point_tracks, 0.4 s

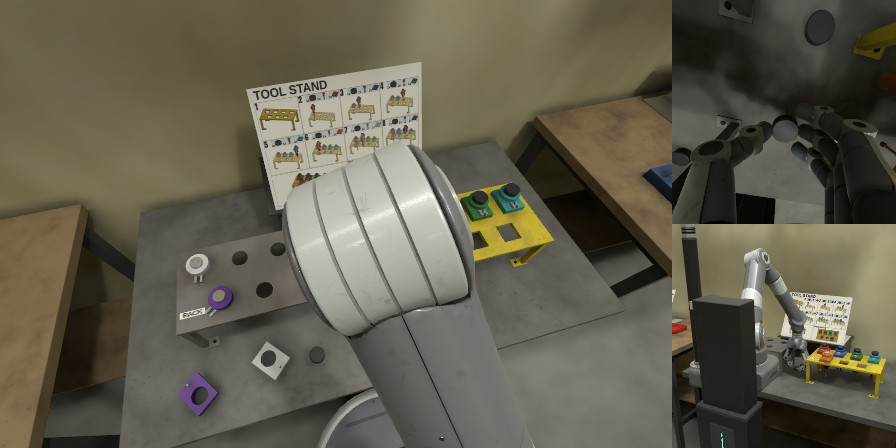R 96 139 827, 1 54 84, 90 -36 23, 33, tips 0 -27 175, 30 22 177, 0 29 178, -30 22 177. Base. Camera 839, 0 -54 -84
0: (376.3, 254.9, 0.726)
1: (362.7, 279.5, 0.821)
2: (380.2, 271.5, 0.833)
3: (0.000, -0.027, 0.175)
4: (0.030, 0.022, 0.177)
5: (0.000, 0.029, 0.178)
6: (-0.030, 0.022, 0.177)
base: (0.000, 0.000, 0.000)

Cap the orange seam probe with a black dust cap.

0: (375.8, 254.3, 0.723)
1: (365.8, 279.4, 0.818)
2: (376.2, 270.7, 0.831)
3: (0.000, -0.021, 0.173)
5: (0.000, 0.021, 0.176)
